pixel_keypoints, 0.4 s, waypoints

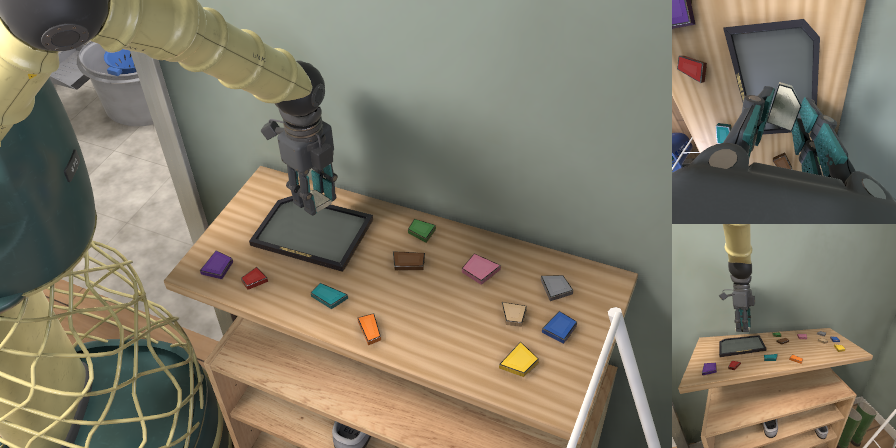R -39 -53 1447, 9 70 71, 72 -54 44, 36. Base. Camera 1076, -10 -70 -71

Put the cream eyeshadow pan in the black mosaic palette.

R458378528459465526475441527 B500500500
